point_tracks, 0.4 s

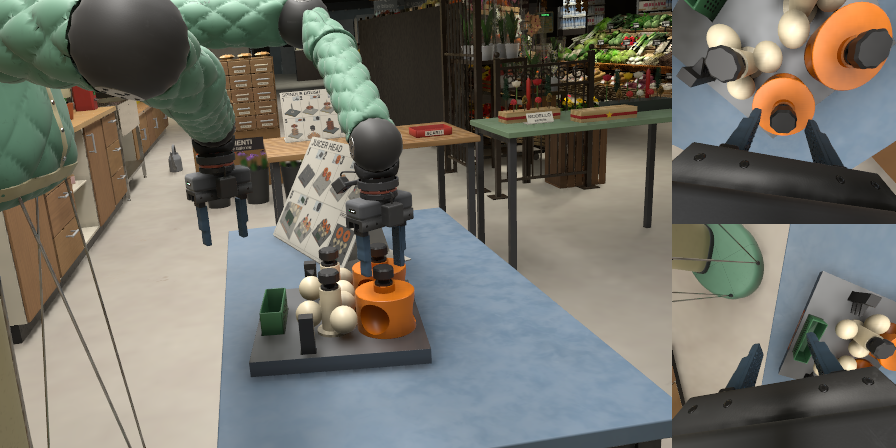R -206 19 1231, 7 96 27, 83 -21 51, 62. L 81 69 1148, 8 96 28, 82 -22 53, 62. Base. Camera 1354, -8 -96 -27
0: (216.3, 170.1, 1.198)
1: (203.6, 238.2, 1.210)
2: (244.0, 228.7, 1.252)
10: (377.8, 195.7, 1.115)
11: (399.9, 257.0, 1.170)
12: (363.0, 268.8, 1.126)
base: (0.000, 0.000, 0.000)

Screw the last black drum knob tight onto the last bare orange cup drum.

0: (215.9, 169.8, 1.199)
1: (203.2, 238.0, 1.210)
2: (243.7, 228.5, 1.252)
10: (375.0, 154.7, 1.096)
11: (397.6, 219.0, 1.151)
12: (360.0, 229.5, 1.107)
